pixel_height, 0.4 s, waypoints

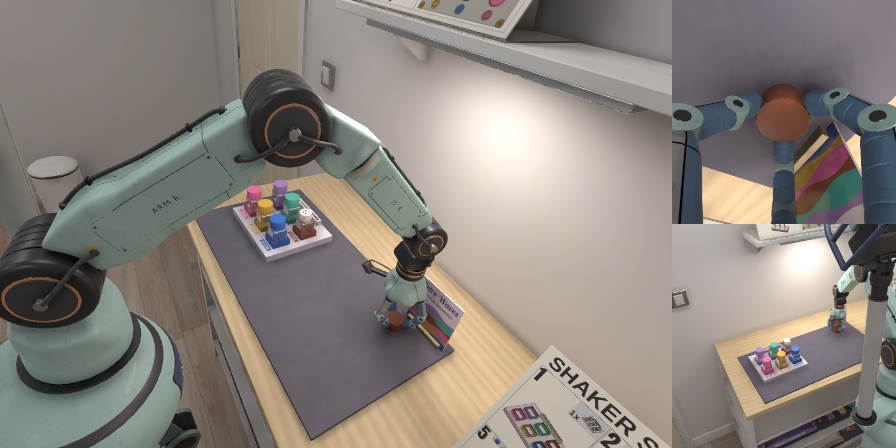R 206 652 530, 0 100 0, 85 0 53, 36, tips 0 -27 146, 23 12 146, -22 13 146. Base. Camera 685, 6 60 80, 99 -10 0

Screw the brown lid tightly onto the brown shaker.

R398308065500500500485t500514495i481491491m518489491 B500500500
